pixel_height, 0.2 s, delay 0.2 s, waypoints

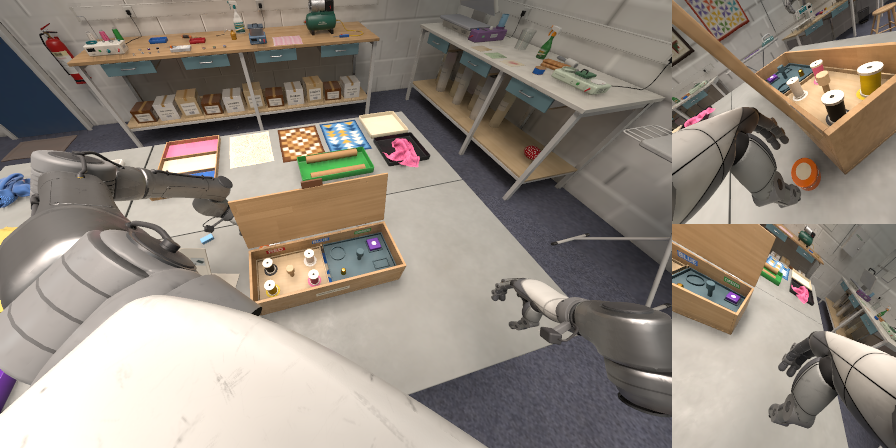R 426 578 167, -1 100 -7, 1 7 100, 51, tips 13 17 134, 25 85 135, 6 85 135, -11 43 71. L -302 746 488, 8 99 -10, -99 7 -10, 65, tips 12 -10 134, 26 -92 135, 7 -92 135, -11 -43 72. Base. Head 30 53. Camera 828, 0 80 60, 100 0 0

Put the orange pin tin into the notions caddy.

R505309250500499500499t500500500i501499500r500500499 L262245050500500501501t500500500i500500500m500501500r500500500 B500500499 E497500
